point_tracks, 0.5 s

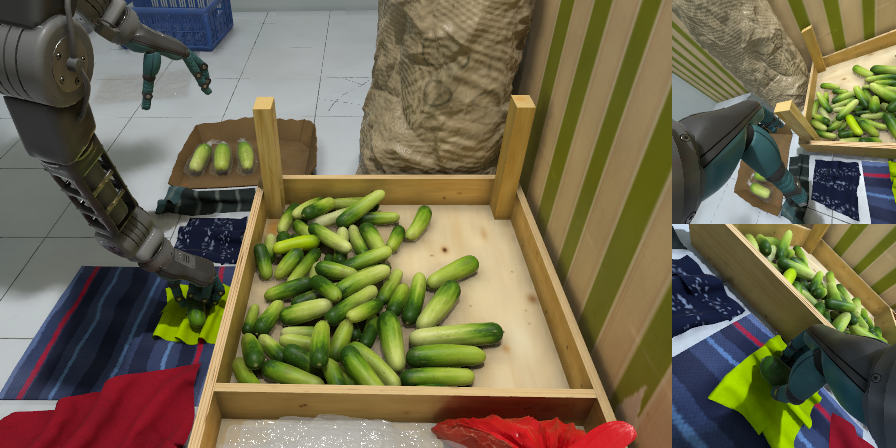R -272 149 1035, -9 79 60, 97 -6 23, 30, tips 15 23 125, 24 68 125, 6 67 125, -10 43 56. L -299 -242 997, 2 78 63, -84 36 -41, 96, tips 15 12 123, 21 -106 124, 4 -106 125, -13 -107 122. Base. Camera 790, -3 -78 -63
0: (191.4, 252.7, 0.963)
1: (182.4, 300.4, 1.030)
2: (208.7, 298.0, 1.041)
3: (0.015, 0.023, 0.125)
4: (0.024, 0.068, 0.125)
5: (0.006, 0.067, 0.125)
6: (-0.010, 0.043, 0.056)
10: (161.0, 30.2, 0.922)
11: (145.3, 102.6, 0.973)
12: (204.7, 86.7, 1.021)
13: (0.015, 0.012, 0.123)
14: (0.021, -0.106, 0.124)
15: (0.004, -0.106, 0.125)
16: (-0.013, -0.107, 0.122)
base: (0.000, 0.000, 0.000)

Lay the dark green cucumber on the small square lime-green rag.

0: (192.3, 255.0, 0.968)
1: (187.2, 302.1, 1.036)
2: (205.4, 300.5, 1.044)
3: (0.017, 0.043, 0.120)
4: (0.022, 0.055, 0.123)
5: (0.006, 0.056, 0.122)
10: (161.0, 30.2, 0.921)
11: (145.3, 102.6, 0.973)
12: (204.8, 86.8, 1.020)
